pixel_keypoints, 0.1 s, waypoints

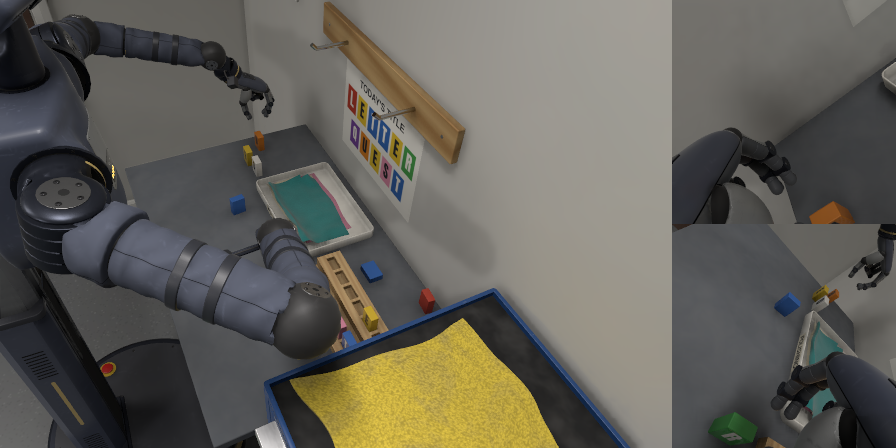R -134 83 1167, 12 64 76, -35 -69 63, 31, tips 15 23 124, 24 70 125, 6 70 125, -10 40 66, -21 39 59. L -229 -321 1538, -4 70 72, -89 30 -34, 32, tips 15 -23 124, 24 -71 125, 6 -71 126, -10 -40 66, -21 -39 59. Base. Camera 1011, 4 -69 -72

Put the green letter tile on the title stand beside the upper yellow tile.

R425510516441574513434547517t500499500i500500500m500500500r500500500l500500499 L418279500413336501427331499t500500500i500500500m500500500r500500500l500500500 B500500500
